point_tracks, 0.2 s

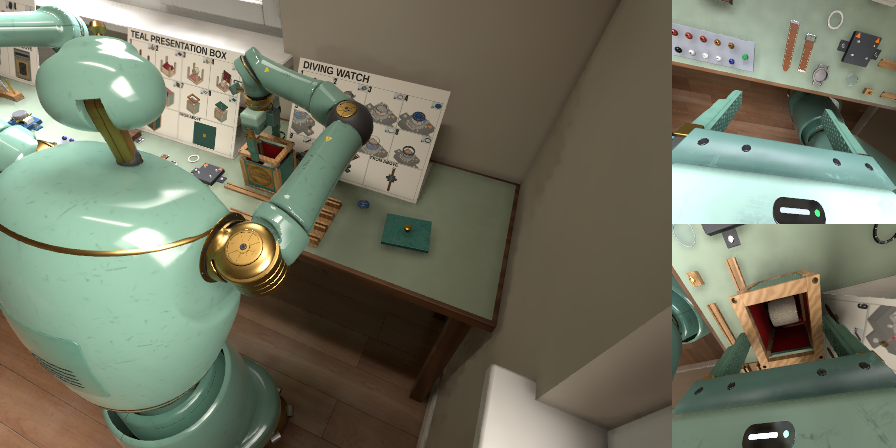R -187 -210 999, -2 65 76, 41 -69 60, 99. L -572 -268 932, -2 65 76, 91 33 -26, 110. Base. Camera 749, 2 -65 -76
0: (259.2, 104.3, 0.908)
1: (253.2, 157.3, 0.963)
2: (276.4, 132.4, 1.034)
10: (81.9, 69.1, 0.841)
11: (125.6, 122.3, 0.915)
12: (86.7, 109.0, 0.949)
base: (0.000, 0.000, 0.000)

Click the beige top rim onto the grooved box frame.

0: (259.1, 105.6, 0.912)
1: (254.2, 157.2, 0.971)
2: (275.3, 134.4, 1.036)
10: (81.9, 69.2, 0.841)
11: (125.5, 122.3, 0.915)
12: (86.7, 109.1, 0.949)
